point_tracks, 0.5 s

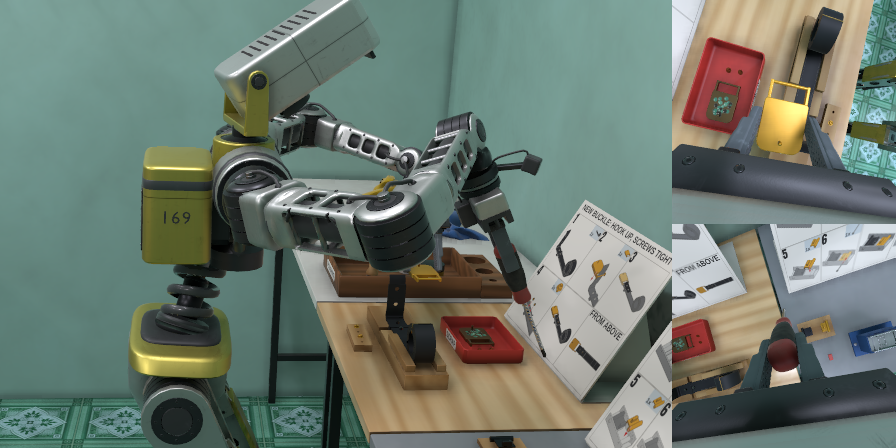R 262 54 1517, 38 88 28, 7 28 -96, 28. L 169 82 1944, 5 97 -24, -98 0 -21, 53. Base. Camera 1528, 6 -96 -26
0: (479.9, 188.6, 1.483)
1: (502.9, 253.6, 1.540)
2: (510.4, 263.5, 1.494)
10: (417.1, 205.8, 1.973)
11: (403.4, 265.0, 1.936)
12: (439.2, 264.8, 1.952)
base: (0.000, 0.000, 0.000)

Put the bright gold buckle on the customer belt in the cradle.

0: (479.7, 188.5, 1.483)
1: (503.5, 254.6, 1.535)
2: (509.5, 262.3, 1.499)
10: (392.0, 196.0, 2.025)
11: (377.5, 253.1, 1.989)
12: (411.1, 253.6, 2.001)
